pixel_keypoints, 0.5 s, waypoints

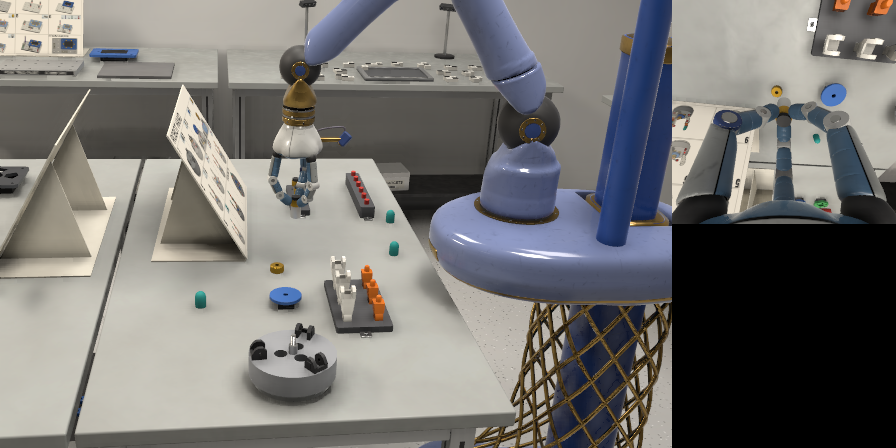R -76 -50 1502, -5 92 40, -30 37 -88, 14, tips 0 -15 145, 13 7 145, -13 8 146. Base. Camera 1526, 4 -92 -39

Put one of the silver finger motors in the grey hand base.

R455418357457517358452524365t500513493i484490490m517490490
